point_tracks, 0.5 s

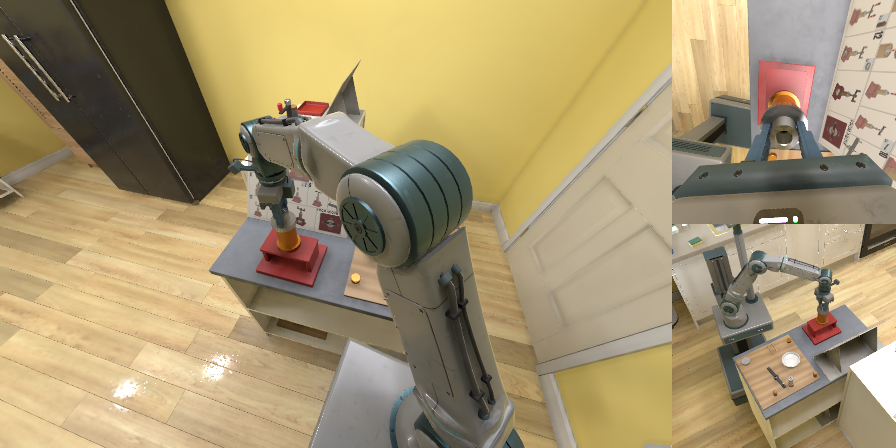R -148 -24 616, 0 67 74, 10 -74 67, 35. Camera 1465, 0 -67 -74
0: (272.1, 178.6, 0.527)
1: (278.6, 221.8, 0.597)
2: (283.8, 207.5, 0.634)

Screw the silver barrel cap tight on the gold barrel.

0: (272.2, 178.7, 0.528)
1: (272.9, 216.4, 0.611)
2: (289.4, 212.5, 0.621)
